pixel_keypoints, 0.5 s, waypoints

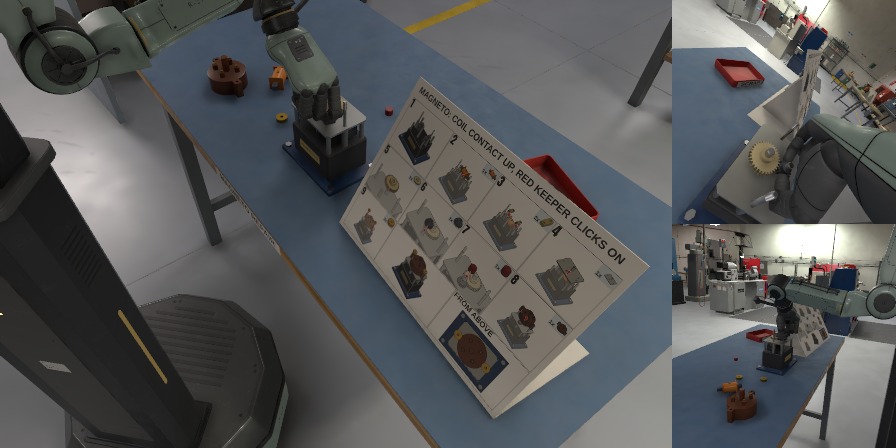R -35 -201 962, 1 63 77, 57 63 -52, 9, tips 22 35 129, 24 75 130, 8 53 79, -14 49 71. Base. Camera 738, -2 -64 -77

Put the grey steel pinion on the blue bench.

R477245488477327487483335492t501506498i501493498m500501497r500503495 B500500500
